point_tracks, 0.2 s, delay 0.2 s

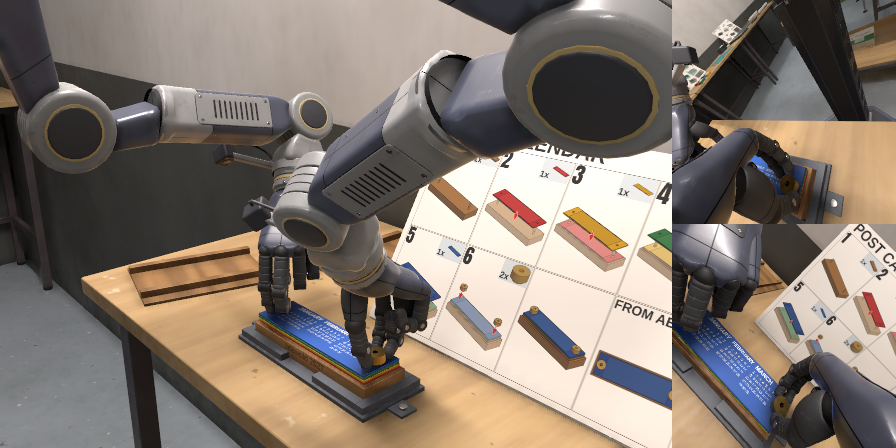R 43 142 762, 1 94 33, 59 -27 76, 17, tips 15 31 123, 23 62 124, 6 63 123, -10 40 64, -21 39 58. L -72 96 886, 0 94 33, 9 -33 94, 21, tips 15 -27 124, 24 -63 125, 6 -64 124, -10 -40 66, -22 -39 59. Base. Camera 441, -1 -94 -33
0: (374.9, 250.0, 0.722)
1: (364.6, 357.3, 0.748)
2: (382.8, 343.6, 0.776)
3: (0.015, 0.031, 0.123)
4: (0.023, 0.062, 0.124)
5: (0.006, 0.063, 0.123)
6: (-0.010, 0.040, 0.064)
7: (-0.021, 0.039, 0.058)
10: (276.3, 208.8, 0.847)
11: (281.7, 290.5, 0.906)
12: (276.2, 304.1, 0.867)
13: (0.015, -0.027, 0.124)
14: (0.024, -0.063, 0.125)
15: (0.006, -0.064, 0.124)
16: (-0.010, -0.040, 0.066)
17: (-0.022, -0.039, 0.059)
base: (0.000, 0.000, 0.000)

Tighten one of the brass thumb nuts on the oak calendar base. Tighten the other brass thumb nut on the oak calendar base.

0: (375.9, 249.1, 0.722)
1: (370.0, 353.1, 0.755)
2: (379.9, 345.6, 0.770)
3: (0.020, 0.067, 0.106)
4: (0.021, 0.046, 0.118)
5: (0.005, 0.048, 0.117)
6: (-0.010, 0.040, 0.060)
7: (-0.021, 0.040, 0.054)
10: (275.9, 209.4, 0.846)
11: (279.9, 294.4, 0.895)
12: (277.3, 301.1, 0.876)
13: (0.019, -0.066, 0.107)
14: (0.022, -0.049, 0.119)
15: (0.006, -0.047, 0.117)
16: (-0.010, -0.040, 0.060)
17: (-0.020, -0.039, 0.055)
